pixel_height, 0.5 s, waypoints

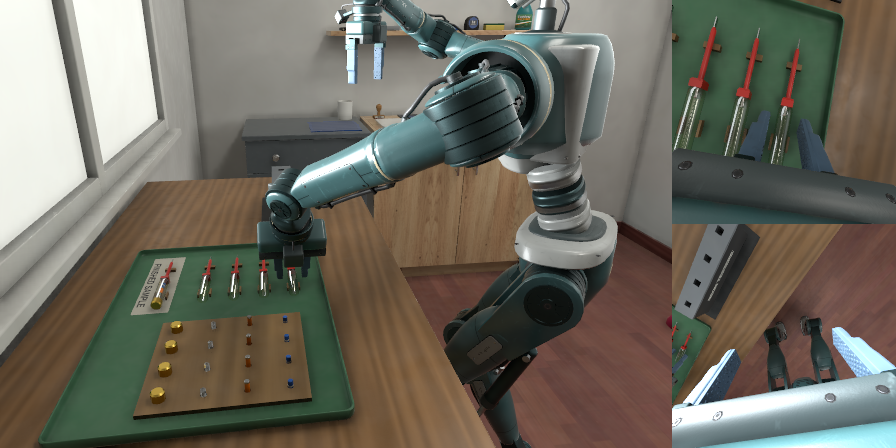R 71 111 1210, 0 100 0, 55 0 84, 110. L -81 411 790, -7 87 50, 99 0 14, 34. Base. Camera 442, 0 38 93, 100 0 0

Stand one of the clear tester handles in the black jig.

R365075331 L291274020500500500466 B500500500
